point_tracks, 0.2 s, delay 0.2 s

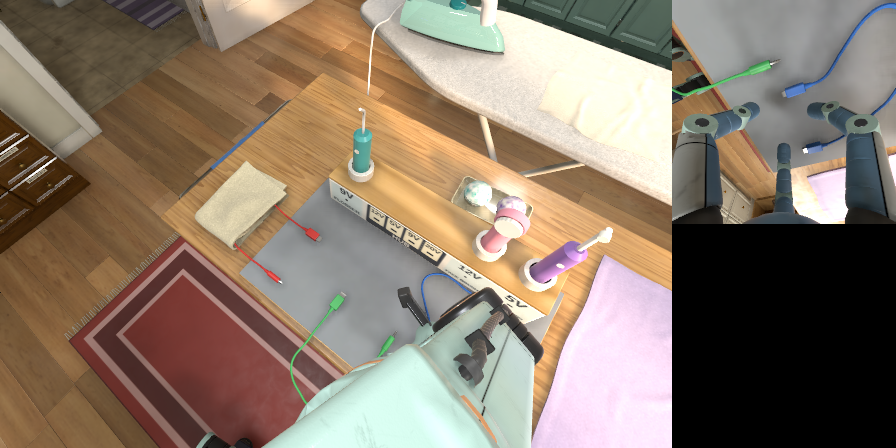R 151 223 545, 3 45 89, 100 -5 -1, 61, tips 0 -40 146, 33 19 146, -33 19 146. Base. Camera 661, -3 -45 -89
0: (446.7, 351.4, 0.438)
1: (402.0, 360.3, 0.546)
2: (451.8, 358.1, 0.545)
3: (0.000, -0.040, 0.146)
4: (0.033, 0.019, 0.146)
5: (-0.033, 0.019, 0.146)
base: (0.000, 0.000, 0.000)

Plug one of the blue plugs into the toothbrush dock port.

0: (446.1, 344.2, 0.445)
1: (407.3, 348.4, 0.556)
2: (446.2, 358.2, 0.548)
3: (0.000, -0.031, 0.145)
4: (0.022, 0.013, 0.144)
5: (-0.022, 0.012, 0.144)
